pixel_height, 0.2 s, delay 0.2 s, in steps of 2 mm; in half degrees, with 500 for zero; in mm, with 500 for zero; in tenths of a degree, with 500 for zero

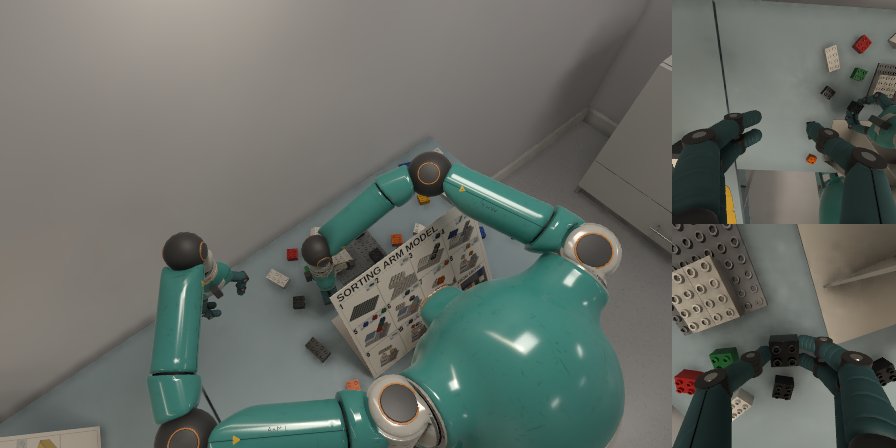R -122 1079 433, -1 100 0, 29 0 -96, 25, tips 0 -21 145, 12 21 146, -12 21 147. L -323 868 333, 0 100 0, 81 0 59, 49, tips 0 34 145, 12 -32 146, -12 -32 146. Base. Camera 1932, -8 86 51, 100 9 0

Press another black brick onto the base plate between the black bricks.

R333275438499526500485t500527487i500479492m500479492 L226298532500500500501t500500500i500500500m500500500
